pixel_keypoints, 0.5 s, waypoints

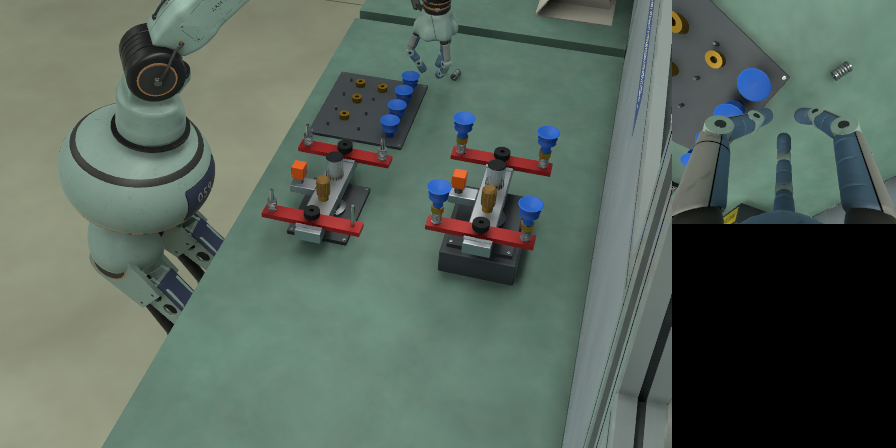R 218 -350 2114, 3 71 70, 100 3 -8, 30, tips 0 -23 146, 20 11 146, -19 11 146. Base. Camera 1230, -1 -75 -66

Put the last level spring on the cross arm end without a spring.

R599227504597264519621256514t500498500i502501500m498501500
